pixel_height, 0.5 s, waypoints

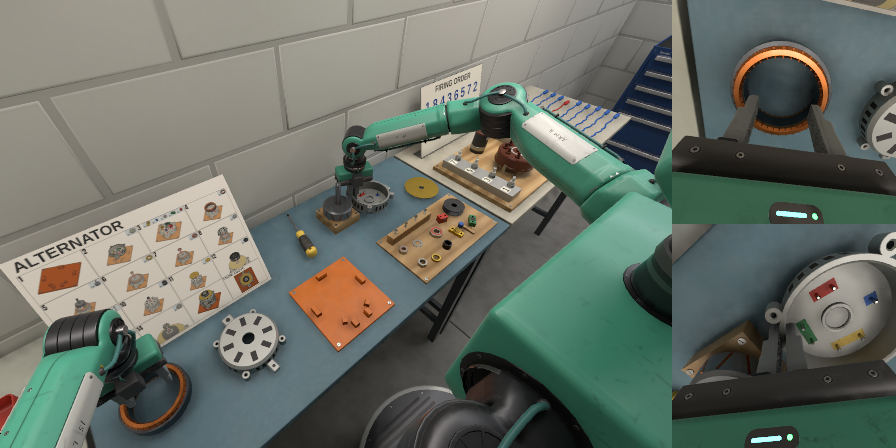R 61 675 796, 0 100 0, 95 0 30, 6. L -348 638 195, 0 100 0, 77 0 64, 56. Base. Camera 700, 1 71 70, 100 -1 0

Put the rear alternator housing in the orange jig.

R359188092500539499494 L147387062 B500500500
